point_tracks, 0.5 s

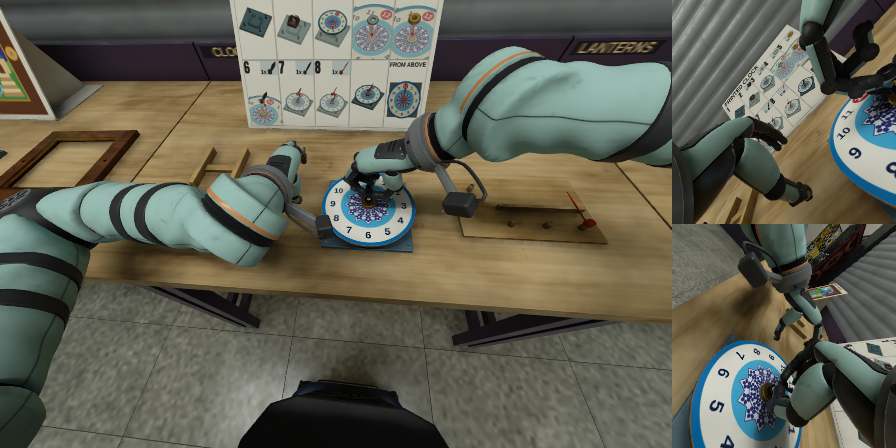R 51 -47 365, -3 46 89, -91 -37 16, 3, tips 15 27 90, 15 49 92, 6 37 58. L -65 -80 400, 6 11 99, -3 99 -11, 60, tips 13 -3 104, 18 -75 105, 4 -75 105. Base. Camera 334, -4 -55 -84
0: (382.8, 133.9, 0.258)
1: (373.1, 196.5, 0.363)
2: (360.0, 191.5, 0.366)
3: (0.015, 0.027, 0.090)
4: (0.015, 0.049, 0.092)
5: (0.006, 0.037, 0.058)
10: (277.0, 148.9, 0.281)
11: (297.3, 200.2, 0.396)
12: (299.6, 156.8, 0.404)
13: (0.013, -0.003, 0.104)
14: (0.018, -0.075, 0.105)
15: (0.004, -0.075, 0.105)
base: (0.000, 0.000, 0.000)

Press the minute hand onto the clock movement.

0: (383.3, 135.6, 0.262)
1: (372.7, 196.8, 0.366)
2: (361.3, 192.5, 0.370)
3: (0.015, 0.029, 0.089)
4: (0.015, 0.047, 0.091)
10: (276.9, 148.9, 0.281)
11: (297.2, 200.2, 0.396)
12: (299.6, 156.8, 0.404)
14: (0.018, -0.076, 0.105)
15: (0.004, -0.074, 0.105)
